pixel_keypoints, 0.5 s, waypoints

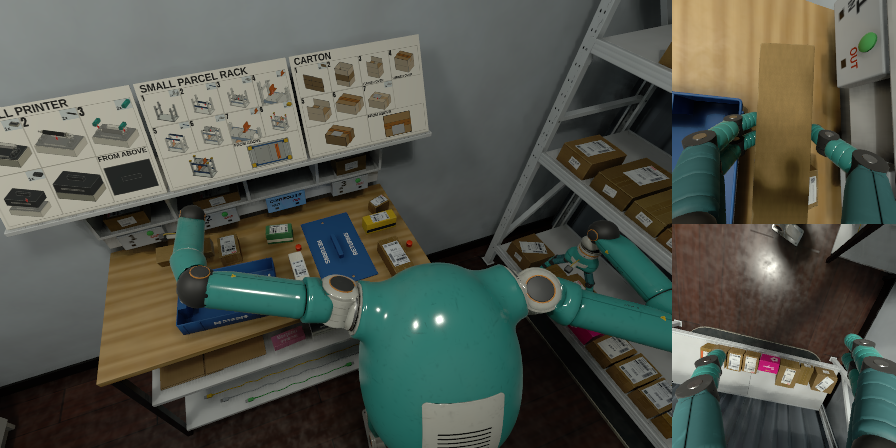R 749 182 1168, 3 67 74, -59 -58 56, 126, tips 0 -75 146, 12 74 147, -12 74 147. L -513 90 1216, -42 47 78, -25 -88 40, 50, tips 0 34 145, 12 -33 147, -12 -33 146. Base. Camera 1084, -3 -67 -74

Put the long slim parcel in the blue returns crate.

R744548500i500500500m500500500 L380532473359548443368569462t500471491i500523494m500523494
